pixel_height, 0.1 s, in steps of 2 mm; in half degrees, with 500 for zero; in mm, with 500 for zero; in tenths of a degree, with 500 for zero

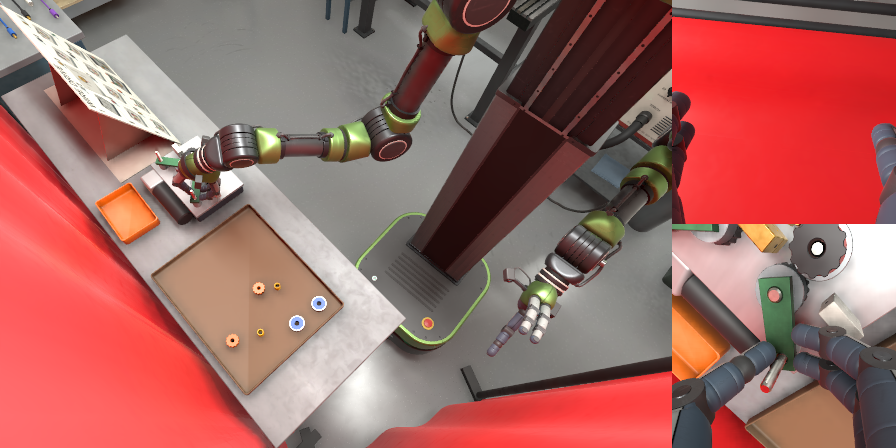R -282 919 516, -28 96 2, 96 28 5, 11, tips 0 -15 144, 12 14 146, -12 14 146. L 385 788 141, -66 -7 -74, -5 100 -5, 126, tips 0 75 145, 12 -74 147, -12 -74 147. Base. Camera 1857, 6 90 43, 100 -7 0

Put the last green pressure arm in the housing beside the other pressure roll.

R196191469500500500508t500497500i500505500m500505500 L510340534500500500500i500500500m500500500
